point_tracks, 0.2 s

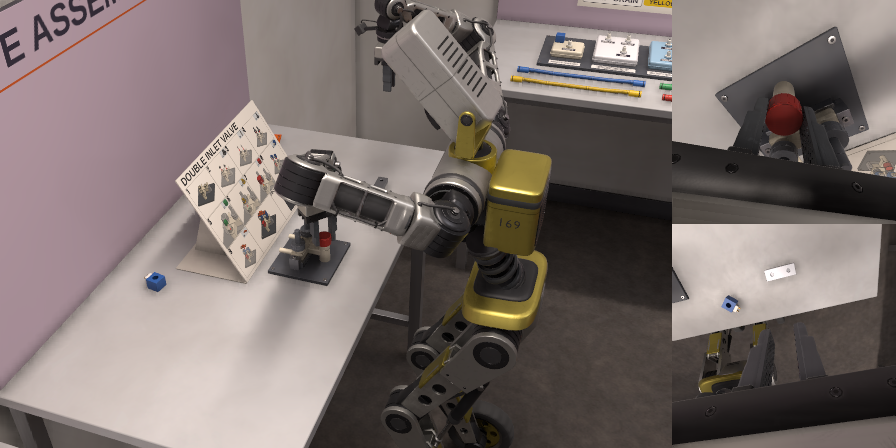R 137 -359 1990, 3 81 58, 34 -55 76, 22. L -29 33 1870, 2 81 58, -87 30 -38, 33. Base. Camera 1190, -2 -81 -58
0: (388.9, 38.7, 1.920)
1: (385.8, 86.6, 1.974)
2: (390.5, 79.8, 2.006)
10: (321.4, 195.1, 1.800)
11: (313.3, 240.0, 1.860)
12: (332.6, 233.4, 1.880)
base: (0.000, 0.000, 0.000)

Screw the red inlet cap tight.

0: (389.0, 38.7, 1.920)
1: (385.9, 86.6, 1.974)
2: (390.6, 79.8, 2.005)
10: (321.4, 195.2, 1.800)
11: (318.6, 236.8, 1.870)
12: (327.5, 236.6, 1.870)
